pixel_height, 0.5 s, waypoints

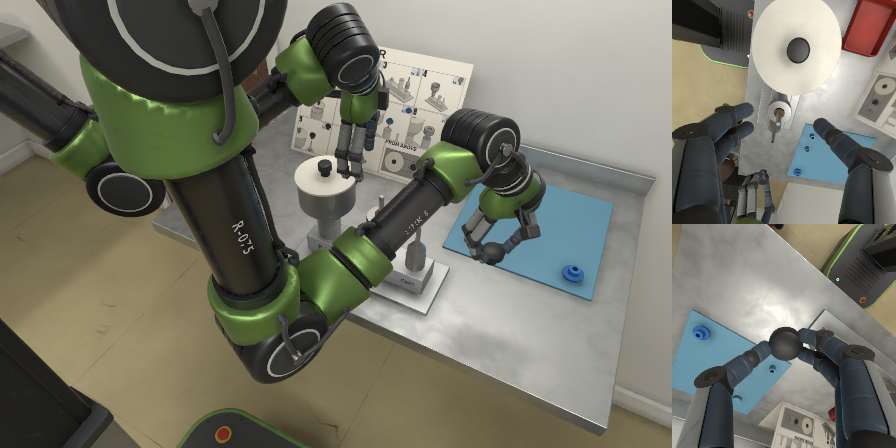R 235 576 501, -1 100 0, -98 -1 -17, 26, tips 0 -21 144, 12 23 146, -12 21 146. L 21 477 627, -1 100 0, 37 0 93, 66, tips 0 42 145, 12 -41 146, -12 -41 146. Base. Camera 754, -3 71 70, 100 4 0

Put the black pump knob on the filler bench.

R523309055500515499485t500524490i500478492m500481493 L381191218500526499501t500500500i500500500m500500500 B500500500
